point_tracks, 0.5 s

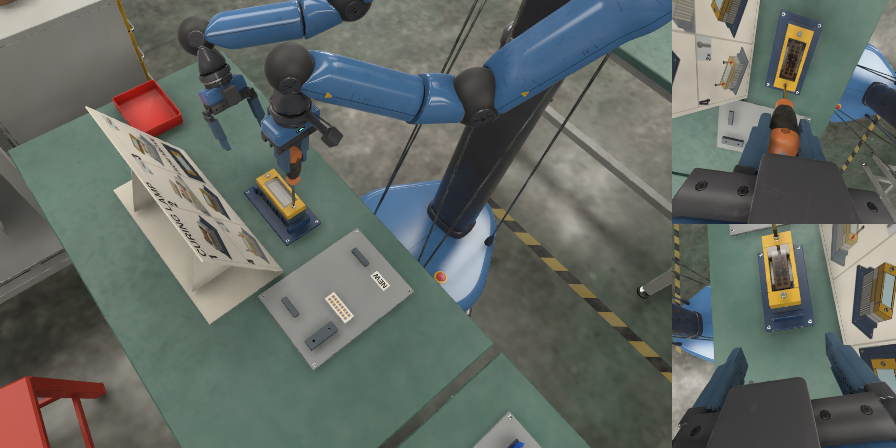R -208 -205 1094, 33 78 53, -76 55 -34, 92. L -84 -124 917, -6 49 87, 73 -57 37, 31. Base. Camera 1824, 5 -48 -88
0: (219.0, 82.9, 1.031)
1: (263.3, 120.8, 1.113)
2: (222.5, 144.8, 1.075)
10: (289.8, 114.6, 0.813)
11: (301.1, 150.9, 0.927)
12: (280.5, 164.9, 0.908)
base: (0.000, 0.000, 0.000)

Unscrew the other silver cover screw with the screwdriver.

0: (218.7, 83.2, 1.031)
1: (263.0, 121.0, 1.113)
2: (222.2, 145.0, 1.075)
10: (288.4, 116.9, 0.816)
11: (292.3, 155.4, 0.926)
12: (288.8, 163.7, 0.916)
